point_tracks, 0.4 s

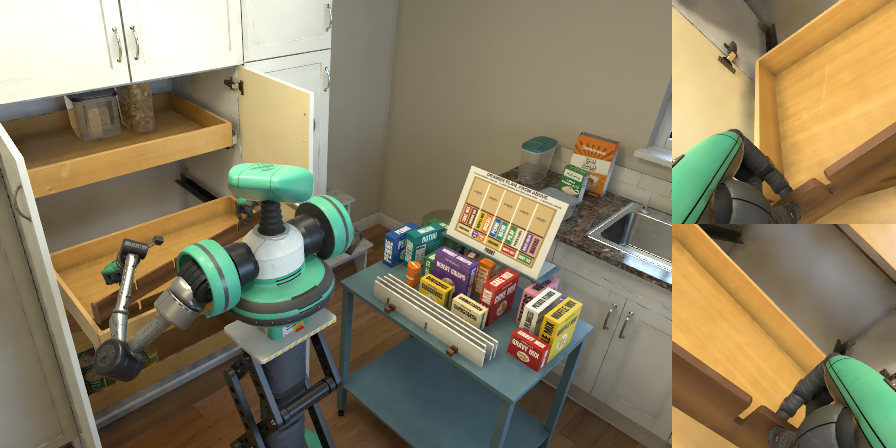R -362 -13 2139, -17 79 58, -81 -45 37, 0, tips 15 39 123, 16 55 125, 7 45 63, -10 43 56, -22 42 51. L -669 203 1736, -4 87 50, 83 31 -46, 0, tips 15 -39 123, 16 -55 125, 7 -45 62, -10 -43 56, -22 -42 51. Base. Camera 2153, 4 -86 -50
0: (244.7, 194.4, 2.069)
1: (244.2, 220.9, 2.135)
2: (240.4, 218.6, 2.143)
3: (0.015, 0.039, 0.123)
4: (0.016, 0.055, 0.125)
5: (0.007, 0.045, 0.063)
6: (-0.010, 0.043, 0.056)
7: (-0.022, 0.042, 0.051)
10: (118.1, 255.3, 1.677)
11: (126.0, 288.1, 1.732)
12: (121.9, 285.8, 1.741)
13: (0.015, -0.039, 0.123)
14: (0.016, -0.055, 0.125)
15: (0.007, -0.045, 0.062)
16: (-0.010, -0.043, 0.056)
17: (-0.022, -0.042, 0.051)
base: (0.000, 0.000, 0.000)

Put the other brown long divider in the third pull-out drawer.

0: (237.2, 186.8, 2.111)
1: (236.7, 212.8, 2.178)
2: (233.1, 210.5, 2.185)
3: (0.021, 0.076, 0.102)
4: (0.025, 0.018, 0.100)
5: (0.006, 0.045, 0.063)
7: (-0.021, 0.041, 0.052)
10: (109.2, 243.6, 1.727)
11: (116.9, 275.7, 1.783)
12: (113.0, 273.4, 1.792)
13: (0.023, -0.076, 0.101)
14: (0.025, -0.016, 0.100)
16: (-0.011, -0.042, 0.056)
